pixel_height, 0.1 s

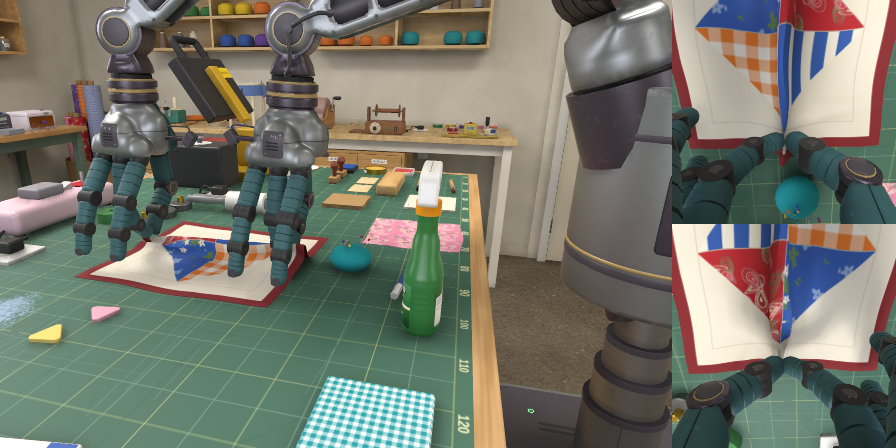R -370 284 856, -2 100 1, -30 0 -96, 0, tips 0 -13 232, 37 125 232, 0 8 235, -37 125 232. L -85 285 770, -6 100 2, 30 0 95, 0, tips 0 17 233, 37 -124 233, 0 -11 235, -37 -124 233. Camera 336, 0 31 95, 100 0 0

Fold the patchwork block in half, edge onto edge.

R146217063500500499500t500523489i500500500m500464480r500500500 L287233063500500500500t500474488i500500500m500537480r500500500
